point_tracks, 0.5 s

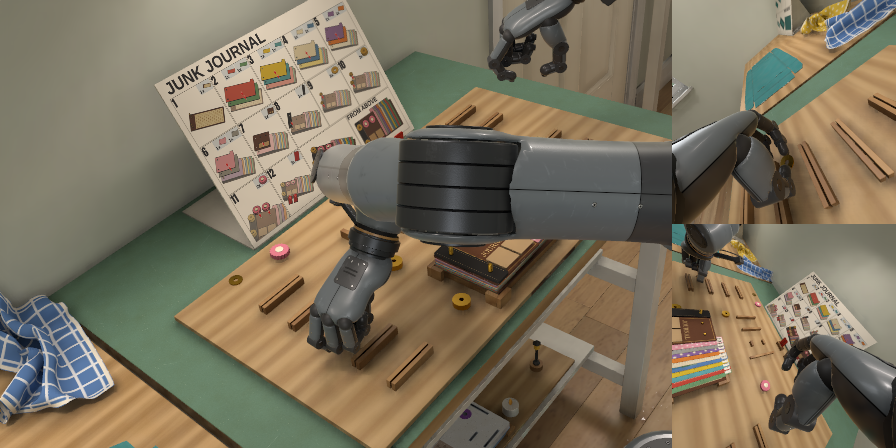R 294 -226 1189, 14 78 61, -98 3 17, 21, tips 17 21 107, 26 72 109, 6 44 75, -13 41 67. L 13 156 1030, 13 79 60, 63 -53 56, 5, tips 16 -28 109, 25 -57 110, 6 -44 72, -13 -40 64. Base. Camera 1581, -14 -78 -61
0: (527.9, 0.9, 1.116)
1: (540.3, 74.9, 1.186)
2: (513.0, 76.7, 1.193)
3: (0.017, 0.021, 0.107)
4: (0.026, 0.072, 0.109)
5: (0.006, 0.044, 0.075)
6: (-0.013, 0.041, 0.067)
10: (333.1, 272.9, 0.958)
11: (350.9, 334.9, 1.037)
12: (338.9, 346.7, 1.023)
13: (0.016, -0.028, 0.109)
14: (0.025, -0.057, 0.110)
15: (0.006, -0.044, 0.072)
16: (-0.013, -0.040, 0.064)
base: (0.000, 0.000, 0.000)

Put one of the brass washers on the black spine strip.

0: (528.0, 1.1, 1.116)
1: (540.5, 75.1, 1.186)
2: (513.1, 76.9, 1.193)
3: (0.017, 0.020, 0.108)
4: (0.027, 0.072, 0.109)
6: (-0.014, 0.041, 0.067)
10: (332.1, 270.6, 0.955)
11: (348.7, 334.3, 1.032)
12: (339.2, 343.6, 1.021)
13: (0.018, -0.036, 0.106)
14: (0.025, -0.051, 0.106)
15: (0.006, -0.044, 0.067)
16: (-0.013, -0.040, 0.059)
